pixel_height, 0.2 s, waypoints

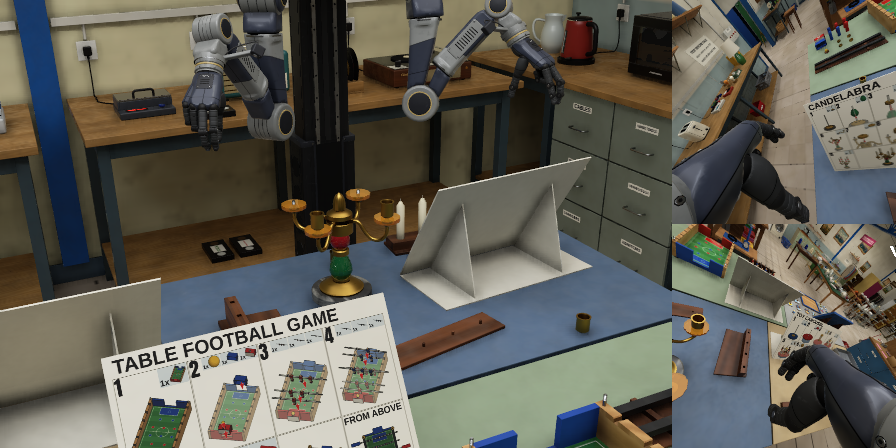R -266 442 1519, 0 100 0, -10 0 -100, 43, tips 15 17 124, 24 76 125, 7 76 125, -10 41 66, -21 39 59. L 473 444 1829, 0 100 0, -77 0 63, 96, tips 15 12 123, 23 -105 124, 6 -106 126, -10 -40 66, -21 -39 60. Base. Camera 811, -1 39 92, 100 3 0

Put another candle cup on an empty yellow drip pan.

R214139369500500500499t499500500m500500500r500500500l501500499 L532095368t500500500i500500501m500501500r500500500l500500500 B504501494
